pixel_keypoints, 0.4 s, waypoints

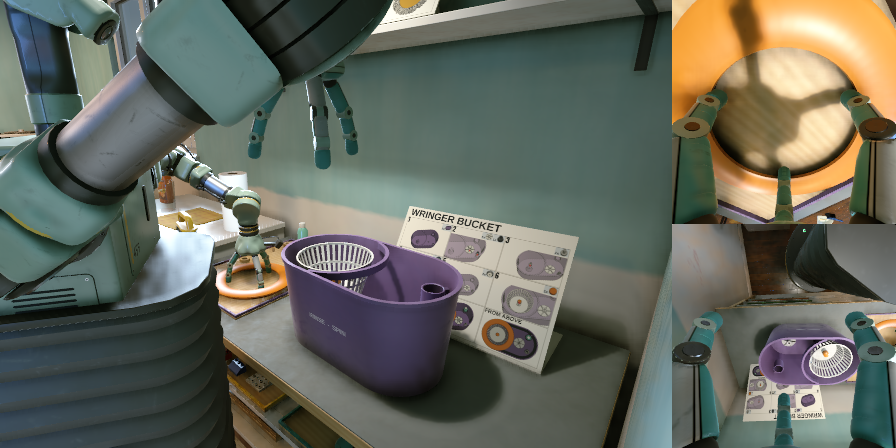R -35 -99 502, 1 96 29, -25 -28 93, 142, tips 0 -82 147, 71 41 147, -71 41 147. L -265 172 1186, 1 96 29, 51 25 -82, 138, tips 0 77 148, 67 -38 148, -67 -38 148. Base. Camera 1332, -1 -96 -29

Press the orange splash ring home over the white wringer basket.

R470245500486400500464381500 L414521497425589493408561501t500509496i507495497m493494497 B500500500
